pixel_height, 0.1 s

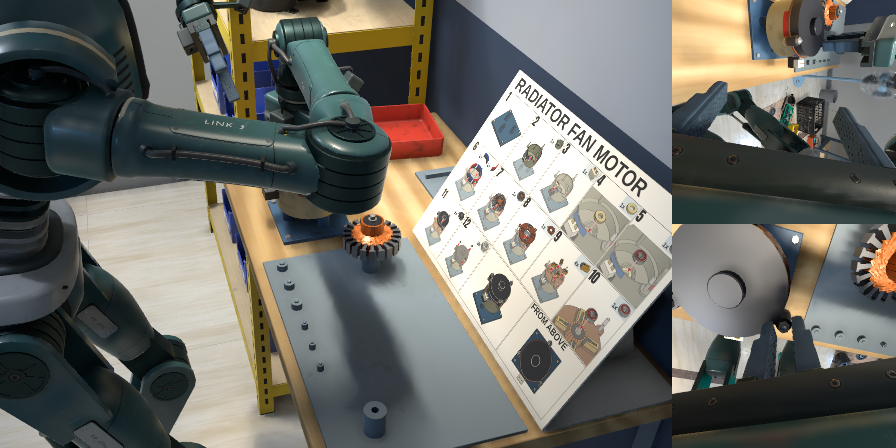R -48 587 966, -1 100 0, 68 1 -74, 17. L -182 532 1179, 40 59 -70, -5 -75 -66, 110. Base. Camera 711, 0 57 82, 100 -1 0

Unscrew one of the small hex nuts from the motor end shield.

R301173123499531501500 B500500500
